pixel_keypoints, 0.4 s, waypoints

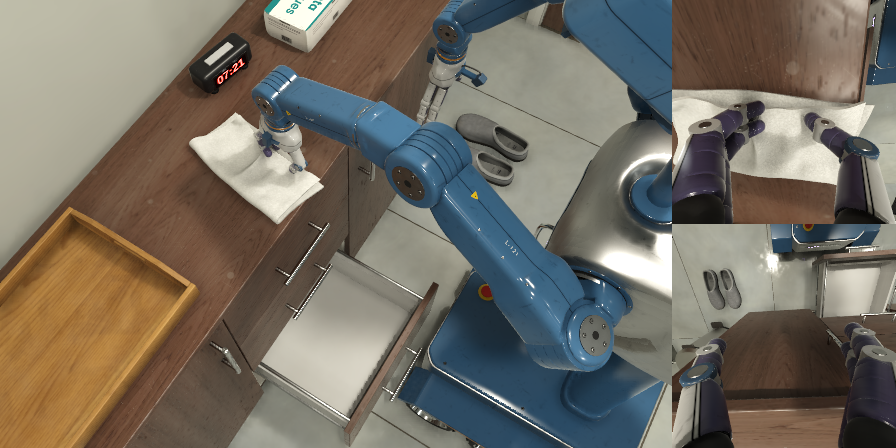R 229 -270 1412, 3 44 90, -54 76 -35, 126, tips 0 -75 146, 12 74 147, -12 74 147. L -109 -135 1325, -5 37 93, 72 66 -23, 43, tips 0 31 146, 12 -29 147, -12 -29 146. Camera 1955, -2 -44 -90

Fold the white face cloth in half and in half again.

R611258500i500500500m500500500 L444354498456412499436386498t500499499i500500500m500499500
